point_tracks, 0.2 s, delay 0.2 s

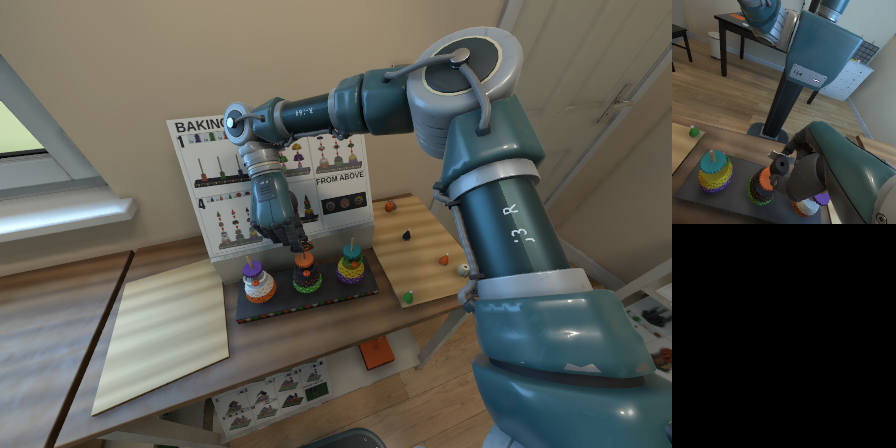R -73 30 449, 27 69 67, 7 68 -73, 13, tips 15 27 125, 15 68 126, 7 44 67, -10 42 59, -22 41 54. Base. Head -14 43. Camera 1281, 0 -73 -69
0: (271.1, 191.2, 0.368)
1: (299.2, 232.1, 0.461)
2: (298.5, 244.3, 0.437)
3: (0.015, 0.027, 0.125)
4: (0.015, 0.068, 0.126)
5: (0.007, 0.044, 0.067)
6: (-0.010, 0.042, 0.059)
7: (-0.022, 0.041, 0.054)
base: (0.000, 0.000, 0.000)
head: (-0.251, 0.752)

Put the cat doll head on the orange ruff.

0: (271.4, 193.5, 0.370)
1: (299.2, 236.1, 0.458)
2: (298.8, 243.4, 0.444)
3: (0.015, 0.034, 0.124)
4: (0.016, 0.062, 0.124)
6: (-0.010, 0.041, 0.060)
7: (-0.021, 0.041, 0.054)
